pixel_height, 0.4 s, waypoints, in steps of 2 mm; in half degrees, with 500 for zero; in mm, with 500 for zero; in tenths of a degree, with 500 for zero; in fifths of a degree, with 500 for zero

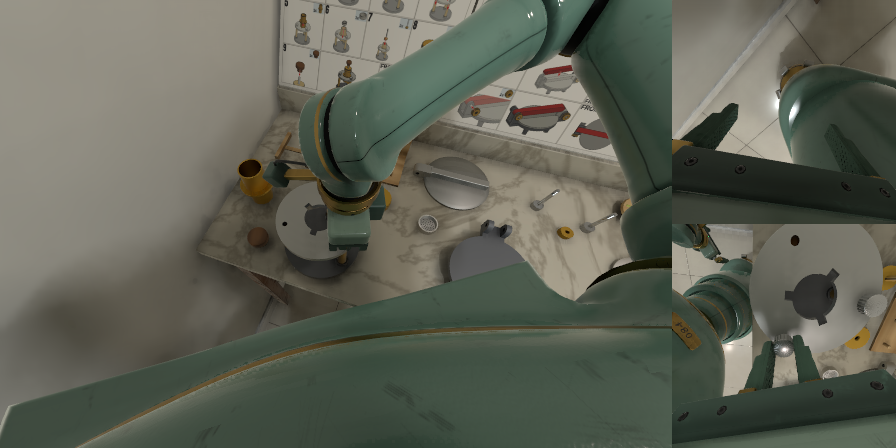R 14 371 163, 0 100 0, -2 0 100, 24. L -240 882 -73, 0 100 0, 97 0 26, 110. Base. Head -15 64. Camera 1350, 0 90 44, 100 0 0

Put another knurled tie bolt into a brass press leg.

R343235486499500500492 L255374234 B500500500 E500500
